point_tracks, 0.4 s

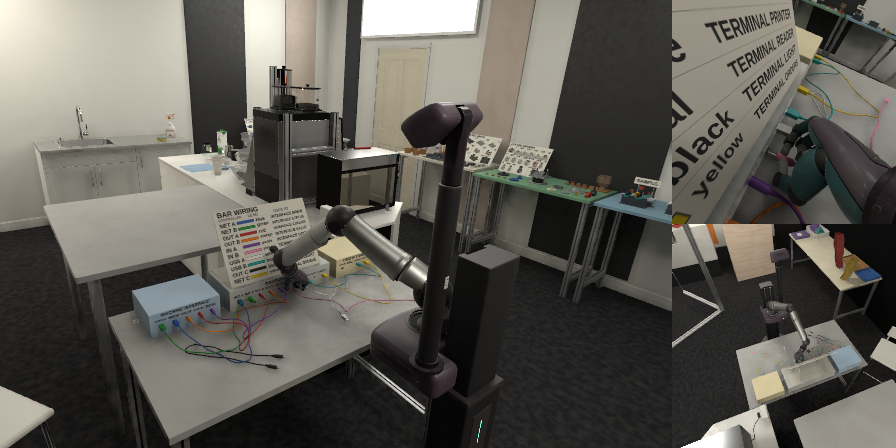R -181 272 1750, -30 80 51, 75 -13 65, 1, tips 18 34 107, 20 55 109, 7 45 62, -10 43 55, -22 42 50. Base. Camera 901, 4 -94 -34
0: (298.7, 267.0, 1.689)
1: (289.1, 289.4, 1.744)
2: (293.3, 288.2, 1.757)
3: (0.018, 0.034, 0.107)
4: (0.020, 0.055, 0.109)
5: (0.007, 0.045, 0.062)
6: (-0.010, 0.043, 0.055)
7: (-0.022, 0.042, 0.050)
base: (0.000, 0.000, 0.000)

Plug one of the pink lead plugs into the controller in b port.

0: (297.4, 265.8, 1.698)
1: (287.9, 288.1, 1.753)
2: (291.8, 287.0, 1.766)
3: (0.019, 0.042, 0.102)
4: (0.021, 0.047, 0.104)
7: (-0.021, 0.042, 0.051)
